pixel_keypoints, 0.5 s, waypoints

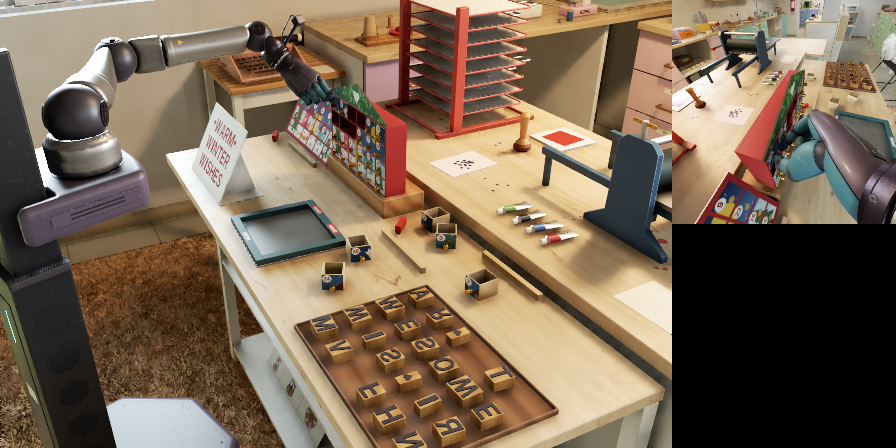R -17 -320 1753, 58 54 62, 44 43 -79, 0, tips 15 36 123, 16 57 123, 6 44 68, -10 40 60, -21 40 55. Base. Camera 788, -3 -87 -49

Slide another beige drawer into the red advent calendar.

R453278464477322474485329465t500483502i499517502m500499505r500500505l500499505 B500500500
